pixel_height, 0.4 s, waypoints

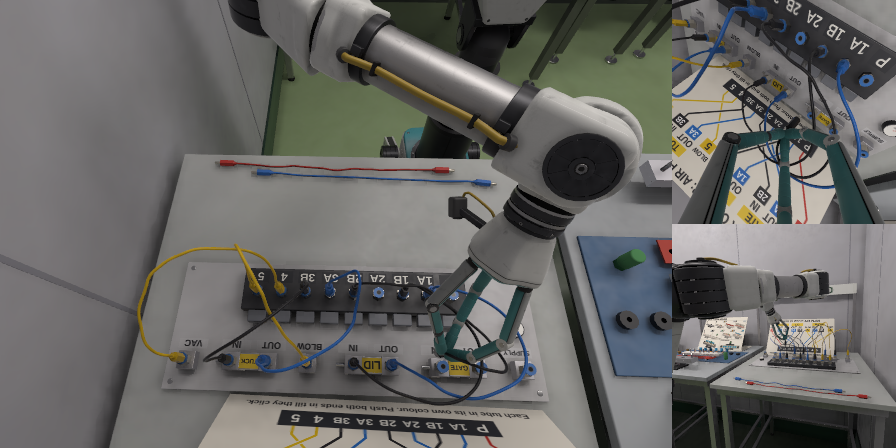R 139 503 59, -27 82 -50, 96 26 -8, 0, tips 0 -4 200, 3 4 201, -5 4 201. Base. Camera 654, -1 90 43, 100 1 0

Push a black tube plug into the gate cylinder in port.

R455358129500500500507t500511496i486490493m515490493 B500500500
